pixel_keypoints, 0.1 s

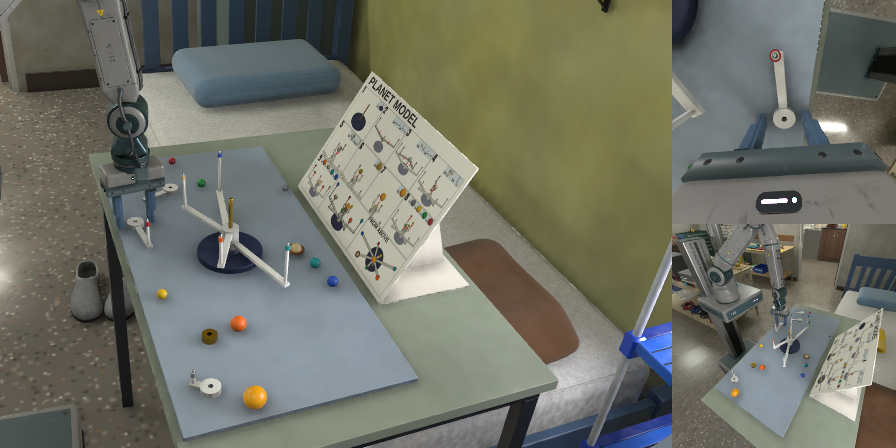R -394 -10 1465, -9 83 55, -86 22 -47, 50. Base. Camera 865, 9 -83 -56

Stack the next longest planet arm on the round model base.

R296412500307488494293494506 B500500500
